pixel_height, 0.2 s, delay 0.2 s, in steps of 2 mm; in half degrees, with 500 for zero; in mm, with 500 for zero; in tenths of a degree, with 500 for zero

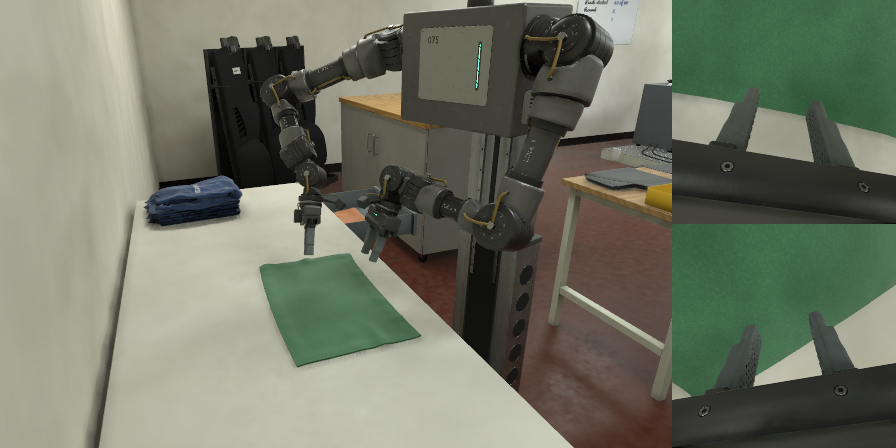R -88 543 1188, -6 90 -43, 17 -42 -89, 46. L 78 532 1142, -35 93 -12, -32 0 95, 45. Base. Camera 1446, -1 36 93, 100 2 0

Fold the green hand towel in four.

R289263449526492509507 L369258449500500501507 B500500500
